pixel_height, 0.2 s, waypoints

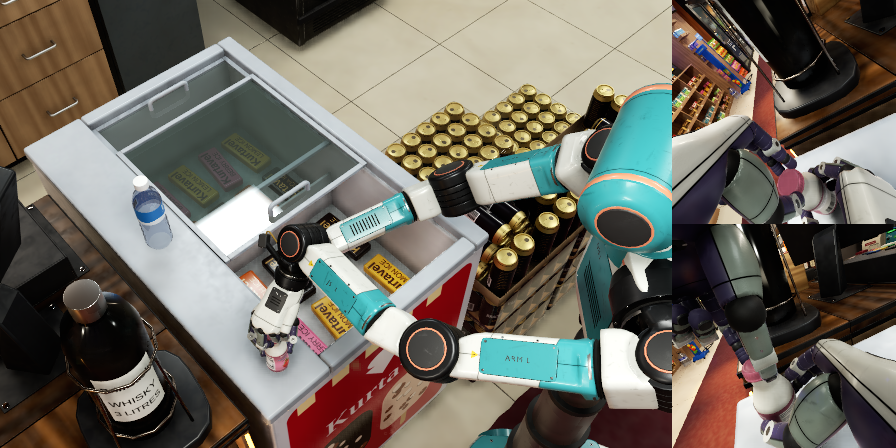R -133 1334 705, 10 54 -84, -99 0 -12, 35, tips 16 19 122, 22 70 123, 4 69 123, -12 63 119, -28 65 108. L -134 1267 702, 1 100 0, 54 0 84, 25, tips 15 -23 122, 25 -61 123, 6 -64 123, -8 -28 64, -17 -32 57. Camera 1683, 0 79 61, 100 1 0

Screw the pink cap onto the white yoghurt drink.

R274348346500500500485t501524493i499486497m500494498r500498499l500500500 L270334410500500500485t503469488i497515495m500515493r500500499l501501501
